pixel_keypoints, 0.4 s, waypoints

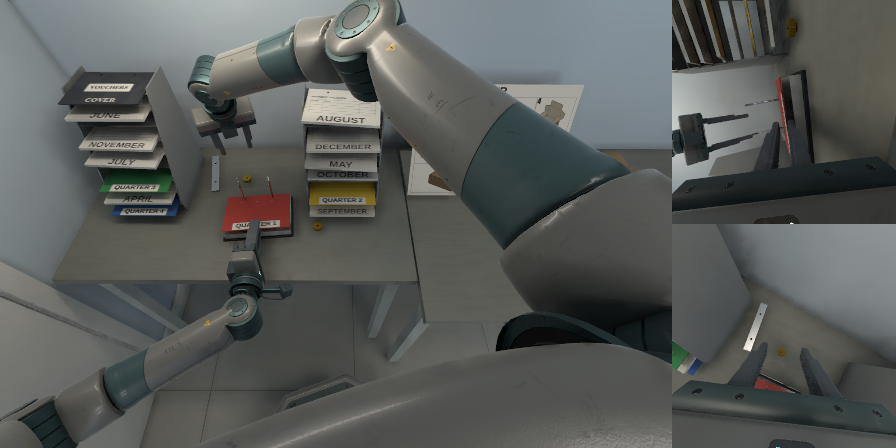R -272 -212 833, -14 23 96, 93 -31 21, 61. L -208 9 797, -9 -68 73, 2 73 68, 15. Base. Camera 715, 0 -56 -83

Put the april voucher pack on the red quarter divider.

R390346500 L413573479420524482417510481 B500500500
